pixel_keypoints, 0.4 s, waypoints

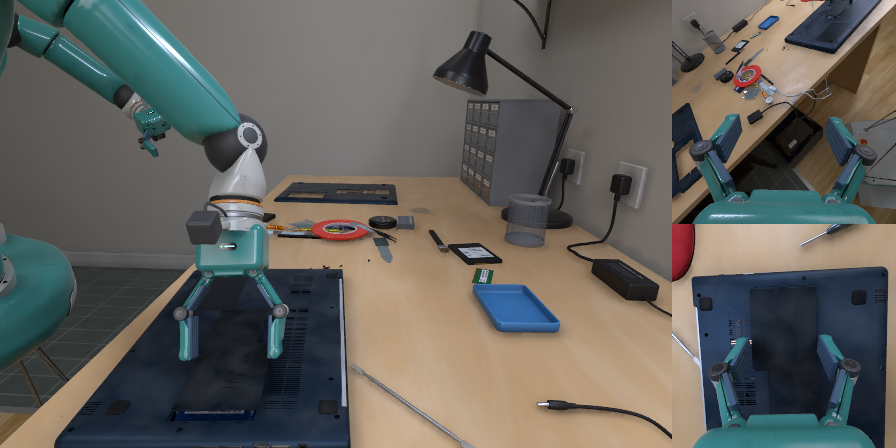R -111 136 434, 2 98 -18, -100 3 0, 79. L -388 -195 990, 70 60 -39, -70 49 -51, 96. Camera 300, 0 -96 -29

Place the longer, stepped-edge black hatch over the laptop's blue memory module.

R397536500438701500351703500
